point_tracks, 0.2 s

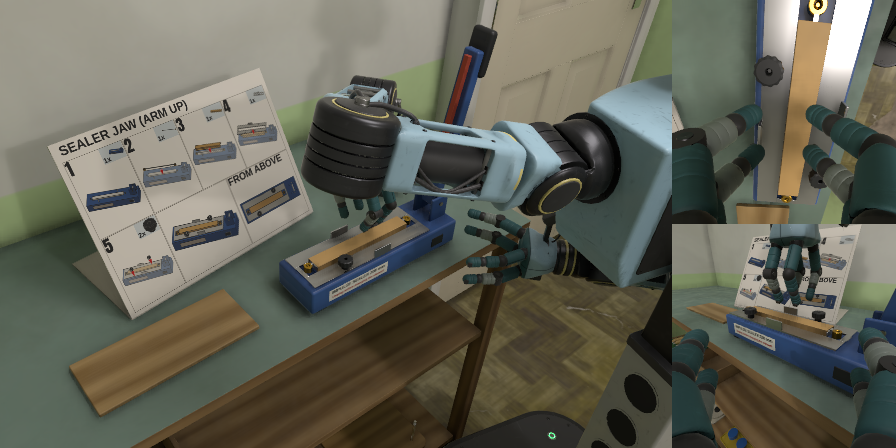R 233 37 1048, -98 -13 13, 18 -60 78, 112, tips 19 -66 131, 19 66 131, -19 66 131, -19 -66 131. L 45 -18 1077, -4 78 62, 69 48 -55, 32, tips 19 24 131, 19 -24 131, -19 -24 131, -19 24 131. Base. Camera 757, 4 -79 -62
0: (544.6, 254.3, 1.032)
1: (471.7, 270.2, 0.997)
2: (472.6, 221.2, 1.099)
3: (0.019, -0.066, 0.131)
4: (0.019, 0.066, 0.131)
5: (-0.019, 0.066, 0.131)
6: (-0.019, -0.066, 0.131)
10: (366.0, 154.6, 1.002)
11: (371.8, 220.0, 1.063)
12: (350.5, 206.1, 1.092)
13: (0.019, 0.024, 0.131)
14: (0.019, -0.024, 0.131)
15: (-0.019, -0.024, 0.131)
16: (-0.019, 0.024, 0.131)
base: (0.000, 0.000, 0.000)

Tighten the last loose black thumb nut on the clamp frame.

0: (544.5, 254.3, 1.032)
1: (471.5, 270.3, 0.997)
2: (472.5, 221.2, 1.099)
10: (365.0, 159.1, 0.989)
11: (373.8, 223.4, 1.053)
12: (347.2, 213.3, 1.073)
